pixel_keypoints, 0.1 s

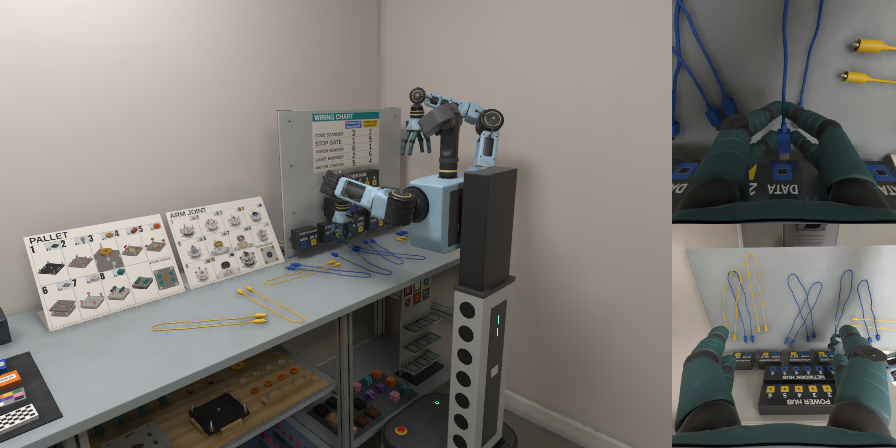R 335 -305 1856, 2 97 25, -73 18 -65, 112, tips 19 -66 131, 19 66 131, -19 66 131, -19 -66 131. L 29 69 1925, 1 96 27, -73 19 -66, 0, tips 19 2 131, 19 -7 133, -19 -13 131, -19 13 131. Base. Camera 626, -2 -97 -25

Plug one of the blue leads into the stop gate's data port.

R579346500 L505482502503523502506522502t500472481i500541466m500538473r500462473 B500500500
